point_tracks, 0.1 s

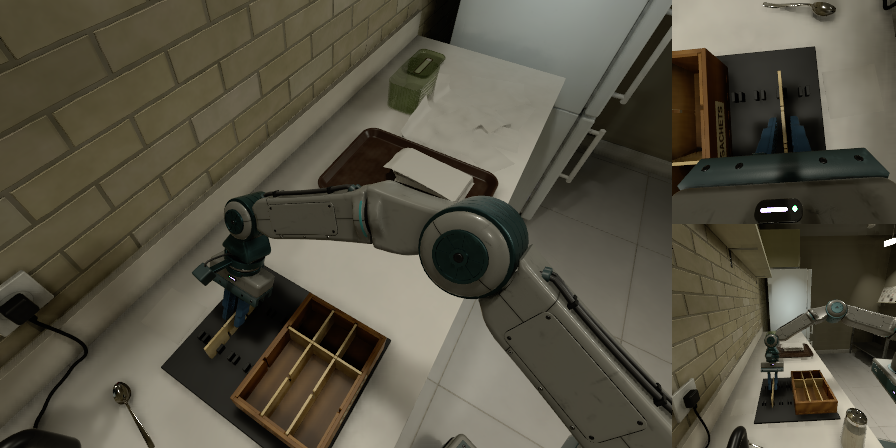R -194 175 724, -26 84 47, -84 -44 32, 18. Camera 734, 1 -62 -78
0: (241.9, 265.0, 0.667)
1: (240.6, 320.1, 0.718)
2: (225.5, 309.8, 0.730)

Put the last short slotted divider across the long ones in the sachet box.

0: (242.7, 267.4, 0.673)
1: (241.4, 321.8, 0.724)
2: (226.3, 311.6, 0.736)
